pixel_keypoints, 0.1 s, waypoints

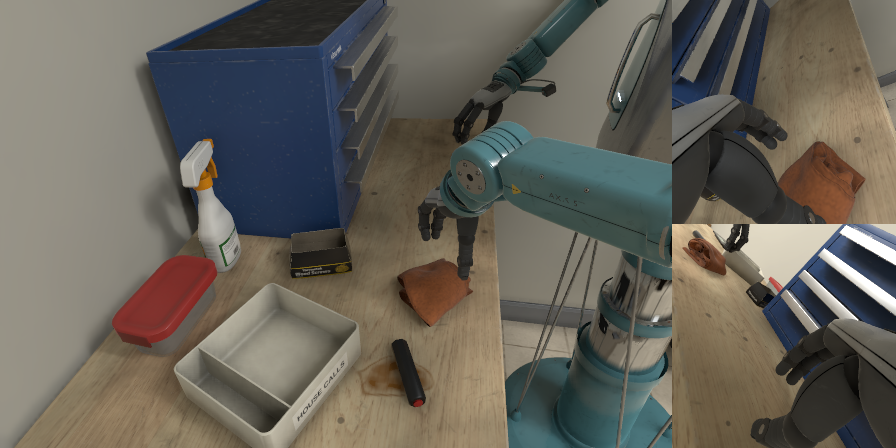R 315 -196 1014, -24 89 38, -81 2 -58, 51, tips 15 14 124, 21 79 125, 4 79 125. L 167 39 660, 6 83 55, 26 52 -81, 85, tips 15 3 125, 21 -97 126, 5 -97 125. Base. Camera 512, -9 -81 -57

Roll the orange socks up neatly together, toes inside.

R654294500t500499500i500500501m500500500 L611444478626584467589532468t500500500i500500500m499500501 B500500500
